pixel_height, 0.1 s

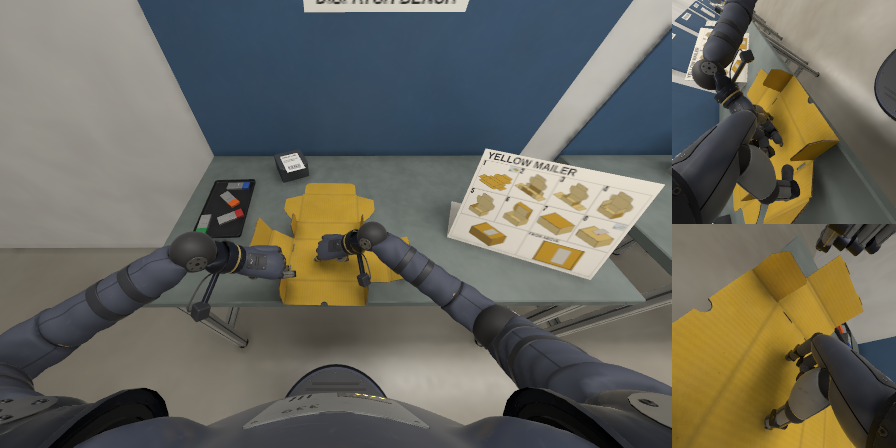R -18 632 358, 0 96 28, -100 -1 3, 58, tips 9 -4 124, 12 94 127, 6 45 63, -10 43 56, -22 42 51. L -159 538 262, -4 95 32, -100 -4 -1, 19, tips 17 -23 106, 17 -70 107, 6 -43 74, -10 -40 66, -21 -39 59. Base. Head 0 52. Camera 646, 0 78 63, 100 0 0

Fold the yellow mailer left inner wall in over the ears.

R331262000498500498485t505510502i502495501m500500500r500500500l501499500 L280281085506501503501t500501501i500499501m500500500r500500501l500500501 B500500500
